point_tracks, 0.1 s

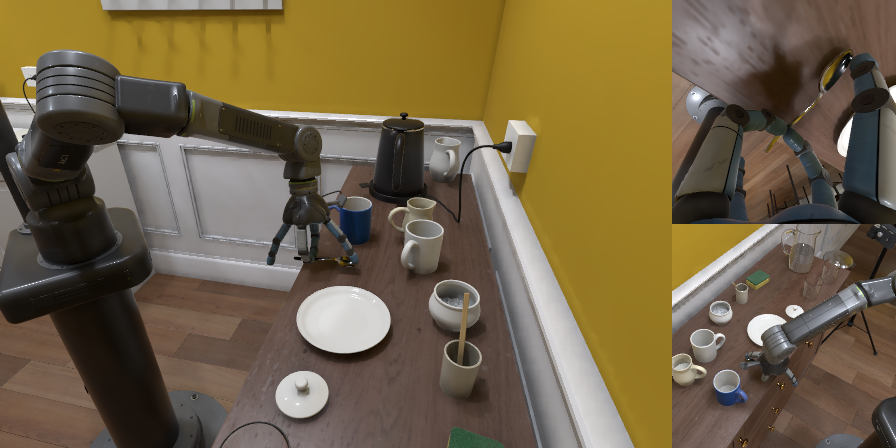R -53 80 825, 9 96 26, -18 27 -95, 1, tips 0 -7 132, 94 0 143, 0 10 132, -95 0 143. Camera 500, 0 -87 -50
0: (304.7, 206.3, 0.794)
1: (312.0, 257.8, 0.835)
2: (309.6, 261.3, 0.815)
3: (0.000, -0.007, 0.132)
4: (0.094, 0.000, 0.143)
5: (0.000, 0.010, 0.132)
6: (-0.095, 0.000, 0.143)

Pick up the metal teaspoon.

0: (303.2, 206.2, 0.809)
1: (307.6, 259.1, 0.838)
2: (303.1, 261.4, 0.820)
3: (0.000, -0.005, 0.130)
5: (0.000, 0.006, 0.129)
6: (-0.094, 0.000, 0.143)
